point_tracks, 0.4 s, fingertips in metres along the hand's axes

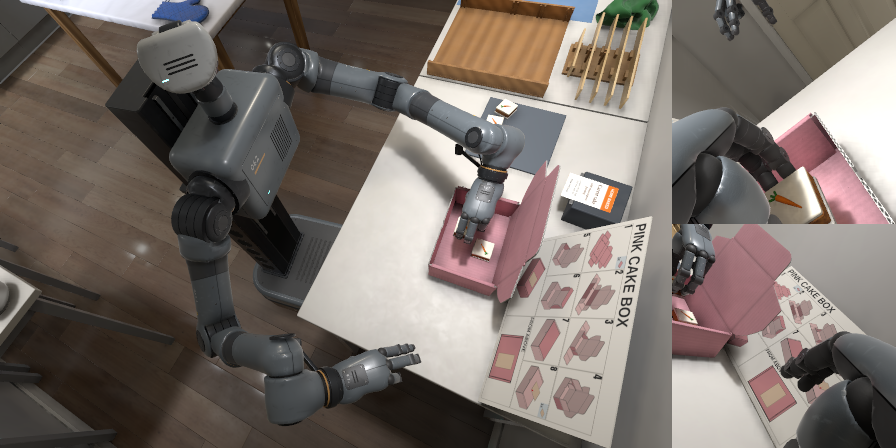R 98 278 728, 48 30 82, 83 -45 -33, 96, tips 16 -13 122, 29 106 124, 6 107 125, -13 40 67. L 328 8 919, 9 60 80, 42 -75 52, 45, tips 16 -15 123, 26 -76 125, 6 -76 124, -14 -43 56. Base. Camera 1768, -17 -43 -89
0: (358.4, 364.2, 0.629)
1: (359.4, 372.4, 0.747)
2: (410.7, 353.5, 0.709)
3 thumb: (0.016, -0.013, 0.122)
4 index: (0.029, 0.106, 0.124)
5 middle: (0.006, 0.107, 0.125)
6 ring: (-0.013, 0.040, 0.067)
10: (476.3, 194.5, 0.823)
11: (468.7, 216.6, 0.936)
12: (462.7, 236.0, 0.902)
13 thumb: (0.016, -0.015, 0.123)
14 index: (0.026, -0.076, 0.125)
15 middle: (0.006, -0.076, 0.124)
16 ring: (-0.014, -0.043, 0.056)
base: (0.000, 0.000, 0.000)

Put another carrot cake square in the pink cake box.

0: (358.6, 363.8, 0.629)
1: (359.6, 372.0, 0.747)
2: (410.9, 353.1, 0.709)
10: (470.6, 210.8, 0.878)
11: (463.3, 231.9, 0.986)
12: (458.4, 246.4, 0.961)
13 thumb: (0.018, -0.023, 0.123)
14 index: (0.026, -0.071, 0.124)
15 middle: (0.006, -0.072, 0.124)
